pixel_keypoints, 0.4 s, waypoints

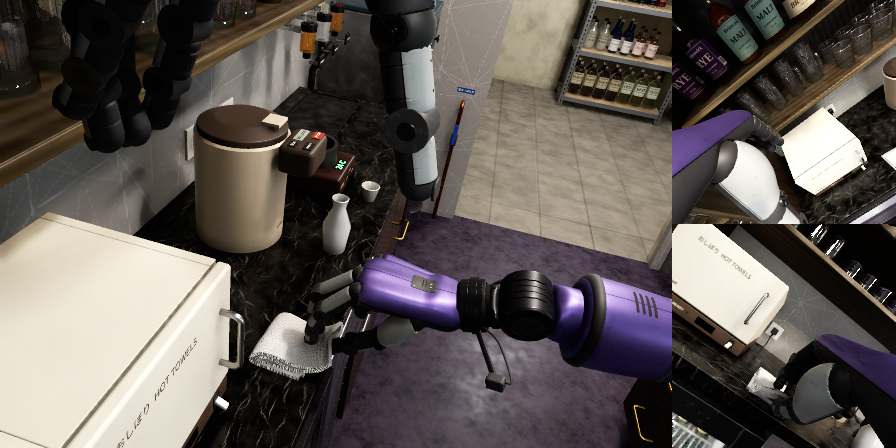R -7 207 987, -62 56 55, -73 -66 -15, 15, tips 26 73 218, 42 116 220, 11 113 219, -17 71 116, -37 69 104. L -41 -61 386, -12 83 54, 95 25 -17, 168, tips 26 18 216, 37 -182 218, 7 -183 219, -22 -184 213, -49 -181 180. Camera 1671, 12 -83 -54

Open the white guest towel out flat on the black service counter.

R524587481497658482485646487t500504500i500496500m500497500r500499500l501500500 L454111500
